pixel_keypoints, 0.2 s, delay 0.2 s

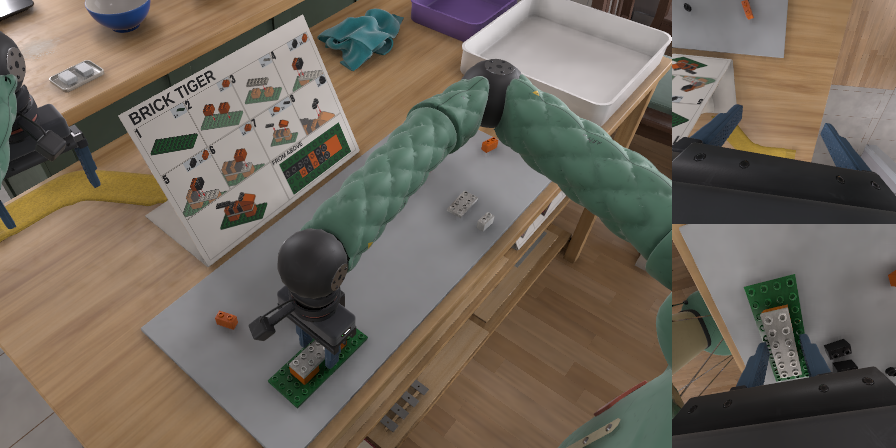R -26 190 893, 2 68 74, -74 -49 46, 44. L -392 -37 805, 2 67 74, -76 49 -42, 110. Camera 829, -2 -67 -74

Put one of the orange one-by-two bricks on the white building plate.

R474602485493690486462653486 L180355500
